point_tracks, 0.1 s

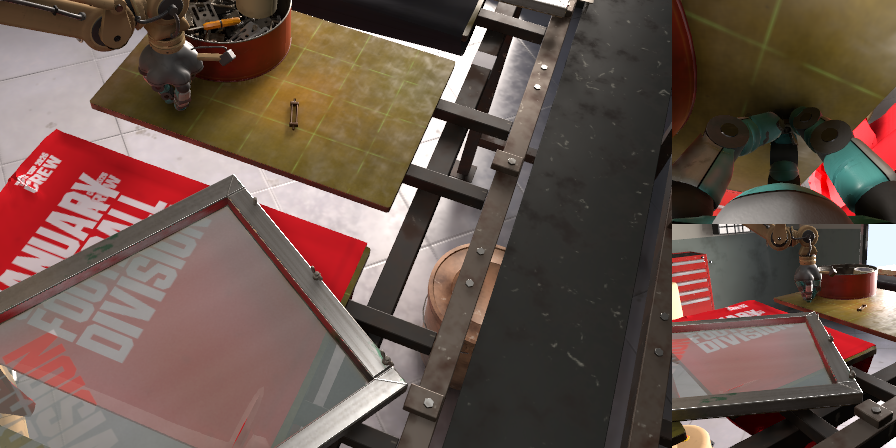R -290 -235 1352, -6 58 81, -48 70 -53, 6, tips 0 -13 117, 14 8 122, -9 5 120. Camera 1001, 6 -58 -81
0: (166.7, 42.2, 1.255)
1: (179.3, 89.2, 1.359)
2: (170.6, 97.9, 1.345)
3: (0.000, -0.013, 0.117)
4: (0.014, 0.008, 0.122)
5: (-0.009, 0.005, 0.120)

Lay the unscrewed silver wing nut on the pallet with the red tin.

0: (167.0, 43.2, 1.256)
1: (178.4, 91.0, 1.359)
2: (171.8, 97.7, 1.348)
3: (0.000, -0.012, 0.116)
4: (0.011, 0.006, 0.120)
5: (-0.008, 0.005, 0.119)
